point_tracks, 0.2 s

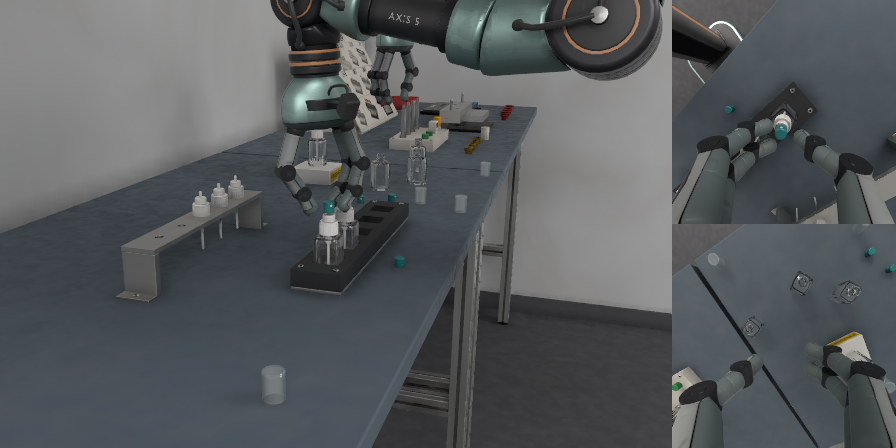R 118 -260 1431, 0 96 28, -70 20 -69, 45, tips 0 -32 145, 12 30 146, -12 30 147. L -14 -30 856, 6 96 27, -89 18 -42, 20, tips 0 19 146, 12 -20 147, -12 -15 146. Base. Camera 1164, 0 -96 -28
0: (394.9, 32.6, 1.397)
1: (403.5, 92.9, 1.453)
2: (383.0, 95.3, 1.409)
3: (0.000, -0.032, 0.145)
4: (0.012, 0.030, 0.146)
5: (-0.012, 0.030, 0.147)
10: (316.4, 97.8, 0.824)
11: (308.2, 200.6, 0.848)
12: (337.8, 195.3, 0.865)
13: (0.000, 0.019, 0.146)
14: (0.012, -0.020, 0.147)
15: (-0.012, -0.015, 0.146)
base: (0.000, 0.000, 0.000)

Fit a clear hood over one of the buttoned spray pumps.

0: (395.1, 32.5, 1.397)
1: (403.7, 92.8, 1.453)
2: (383.1, 95.3, 1.409)
10: (316.5, 97.6, 0.824)
11: (307.3, 200.6, 0.848)
12: (338.9, 194.9, 0.865)
13: (0.000, 0.020, 0.146)
15: (-0.012, -0.020, 0.146)
